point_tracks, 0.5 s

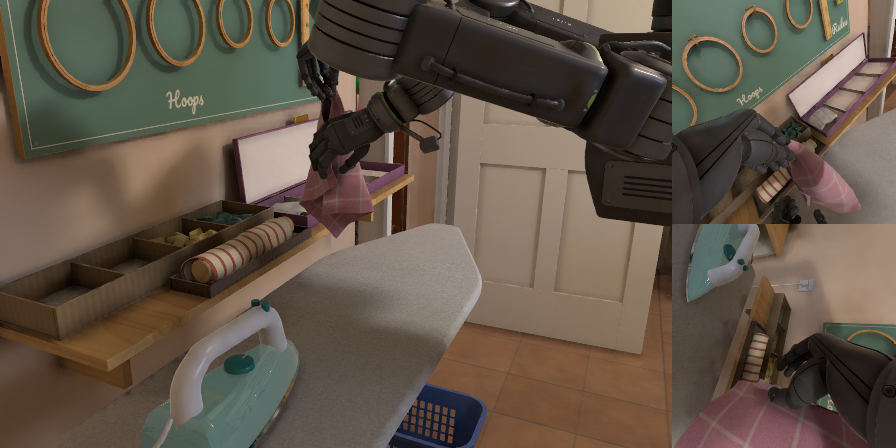R -4 -87 945, -31 53 79, -88 15 -45, 23, tips 12 22 104, 18 58 105, 3 58 105, -11 58 102, -23 60 92. L -8 -220 955, 13 85 51, 73 27 -63, 0, tips 14 -40 105, 19 -46 107, 3 -35 103, -11 -38 103, -23 -40 92. Base. Camera 1366, 0 -95 -30
0: (358.0, 119.6, 0.850)
1: (344.4, 167.7, 0.954)
2: (320.8, 170.6, 0.935)
3: (0.012, 0.022, 0.104)
4: (0.018, 0.058, 0.105)
5: (0.003, 0.058, 0.105)
6: (-0.011, 0.058, 0.102)
7: (-0.023, 0.060, 0.092)
10: (319.5, 13.7, 0.893)
11: (334.5, 90.0, 0.948)
12: (325.7, 88.5, 0.961)
13: (0.014, -0.040, 0.105)
14: (0.019, -0.046, 0.107)
15: (0.003, -0.035, 0.103)
16: (-0.011, -0.038, 0.103)
17: (-0.023, -0.040, 0.092)
base: (0.000, 0.000, 0.000)

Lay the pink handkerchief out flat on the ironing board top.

0: (352.3, 128.4, 0.865)
1: (339.6, 174.9, 0.969)
2: (316.2, 177.9, 0.950)
3: (0.012, 0.021, 0.104)
4: (0.018, 0.057, 0.105)
6: (-0.011, 0.059, 0.102)
7: (-0.023, 0.061, 0.092)
10: (319.5, 13.7, 0.893)
11: (334.5, 90.0, 0.948)
12: (325.7, 88.4, 0.961)
13: (0.015, -0.063, 0.094)
14: (0.016, -0.028, 0.099)
15: (0.004, -0.033, 0.102)
16: (-0.011, -0.039, 0.103)
17: (-0.023, -0.041, 0.092)
